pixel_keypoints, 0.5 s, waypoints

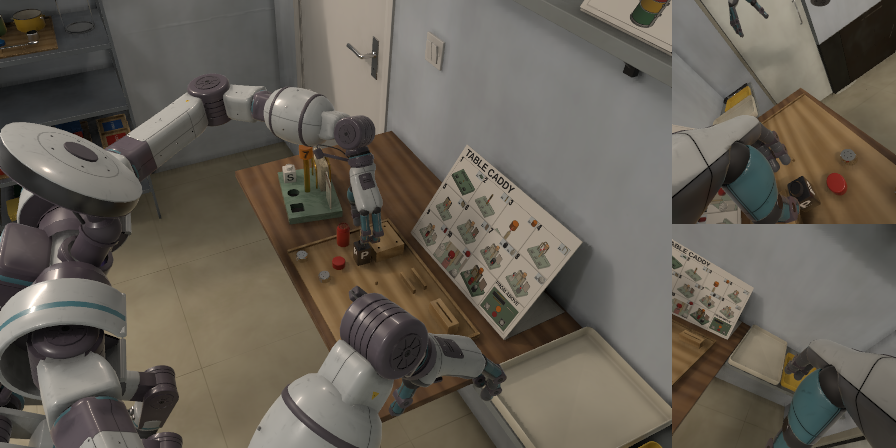R 163 265 880, 0 74 67, 96 -19 21, 119, tips 21 -14 152, 30 130 154, 6 130 155. L 70 13 1477, 0 74 67, -37 -62 69, 49, tips 21 -23 153, 34 -92 155, 9 -92 155. Camera 1122, 0 -74 -67

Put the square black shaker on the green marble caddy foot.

R614684499562769500643736499t500500500m500500500 L527456503519496504532523501t500501500i500498500m500498500
